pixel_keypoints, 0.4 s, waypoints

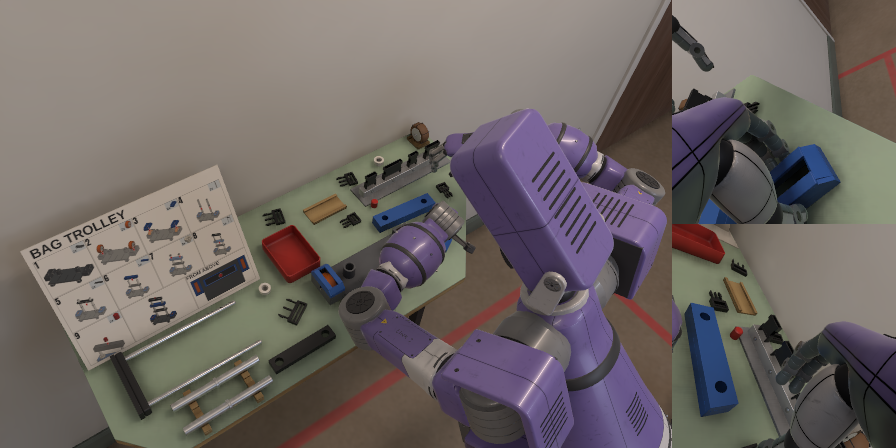R 287 -138 1529, -15 50 86, -96 -28 0, 54, tips 15 12 124, 23 81 125, 6 81 125, -10 40 66. L 249 32 1514, -22 52 83, -46 69 -56, 35, tips 15 -22 124, 23 -72 125, 6 -72 125, -10 -40 64. Base. Camera 1223, 3 -61 -79

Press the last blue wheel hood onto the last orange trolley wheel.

R626375500t500499500i500500500m500501500r500500500 L615479500594526503600509497t502470491i499516496m500515495r500500496 B500500500
